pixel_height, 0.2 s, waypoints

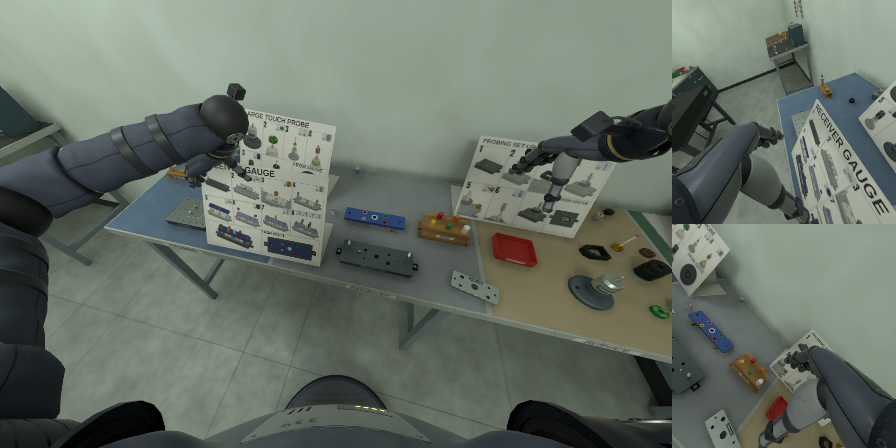R 406 309 356, 0 100 -2, 0 2 100, 96, tips 15 -12 123, 21 106 124, 4 106 125, -13 107 122, -28 104 102. L -280 360 450, 3 96 29, 100 0 -9, 96, tips 15 12 123, 21 -106 124, 4 -106 125, -13 -107 122, -28 -104 102. Base. Head 0 50. Camera 676, 0 77 63, 100 0 0

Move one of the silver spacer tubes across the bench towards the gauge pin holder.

R538189372502500500500t500500500 L220177324502500500500 B511500487
